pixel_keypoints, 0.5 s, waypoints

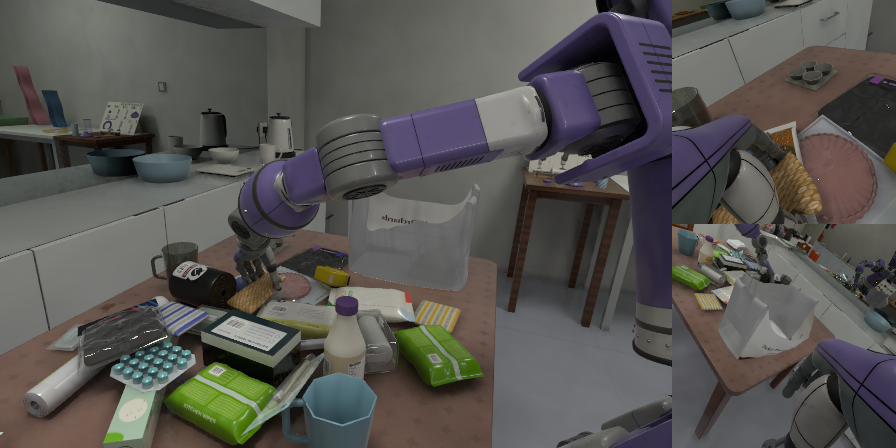R 632 -196 1192, -3 97 26, -99 0 -11, 31, tips 15 15 124, 15 79 125, 6 43 74, -10 40 66. L -150 128 924, 29 85 45, 64 18 -75, 61, tips 16 -15 125, 21 -95 127, 4 -88 125, -12 -90 121. Base. Camera 465, 4 -95 -31

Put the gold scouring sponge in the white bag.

R723334500725398500705398500t500500500i500500500m500500500r500500500 L414457475442535476429525468t499493499i500507499m500509500r500508500 B500500500
